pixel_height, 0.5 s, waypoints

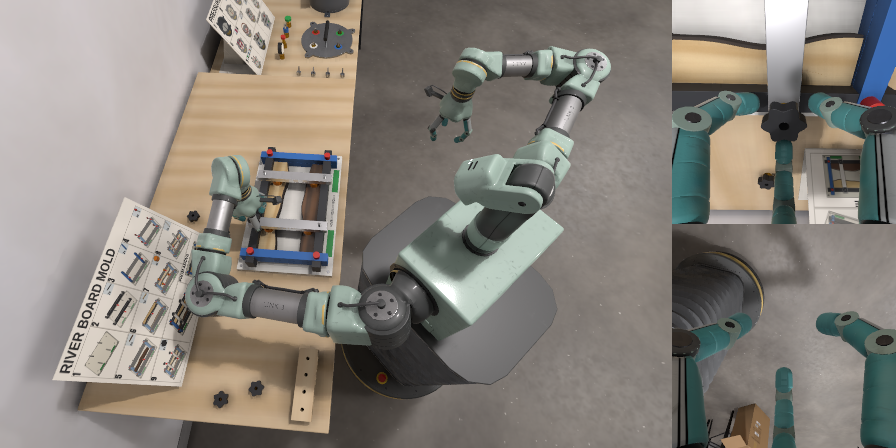R 329 832 712, 0 100 0, 91 1 40, 64, tips 0 -40 147, 35 20 147, -35 20 146. L -256 902 454, 0 100 0, 45 0 -89, 50, tips 0 33 147, 28 -17 147, -29 -17 147. Base. Camera 1002, -1 90 43, 100 1 0

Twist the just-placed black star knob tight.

R444132170500500500499t500499499i500500500m499500500 L253217100500498500487t500493500i495503500m505503500 B500500500
